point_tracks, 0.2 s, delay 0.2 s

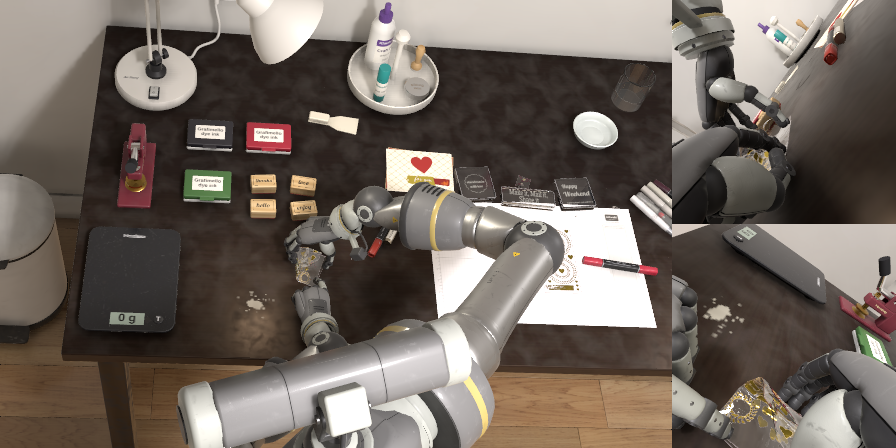R -49 70 1870, -11 64 76, -97 -22 5, 49, tips 13 9 104, 18 69 105, 4 72 105, -10 71 102, -23 68 93. L -51 157 1845, -31 18 93, -5 98 -21, 0, tips 27 -65 80, 24 -92 102, 5 -33 54, -8 -32 50, -18 -32 46. Camera 2360, 12 -56 -82
0: (315.2, 219.1, 1.779)
1: (326.8, 264.0, 1.868)
2: (291.7, 255.9, 1.872)
3: (0.013, 0.009, 0.104)
4: (0.018, 0.069, 0.105)
5: (0.004, 0.072, 0.105)
6: (-0.010, 0.071, 0.102)
7: (-0.023, 0.068, 0.093)
10: (327.3, 299.7, 1.733)
11: (307.6, 312.1, 1.843)
12: (308.2, 301.5, 1.847)
13: (0.027, -0.065, 0.080)
14: (0.024, -0.092, 0.102)
15: (0.005, -0.033, 0.054)
16: (-0.008, -0.032, 0.050)
17: (-0.018, -0.032, 0.046)

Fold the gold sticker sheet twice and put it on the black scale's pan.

0: (312.0, 218.2, 1.780)
1: (321.7, 262.6, 1.870)
2: (290.6, 255.4, 1.873)
3: (0.012, 0.012, 0.104)
4: (0.018, 0.066, 0.105)
5: (0.003, 0.069, 0.105)
6: (-0.010, 0.065, 0.102)
7: (-0.023, 0.076, 0.091)
10: (327.1, 299.6, 1.735)
11: (307.3, 312.3, 1.844)
12: (307.9, 301.8, 1.849)
13: (0.027, -0.066, 0.079)
14: (0.024, -0.089, 0.103)
15: (0.004, -0.033, 0.054)
16: (-0.008, -0.032, 0.049)
17: (-0.019, -0.031, 0.046)
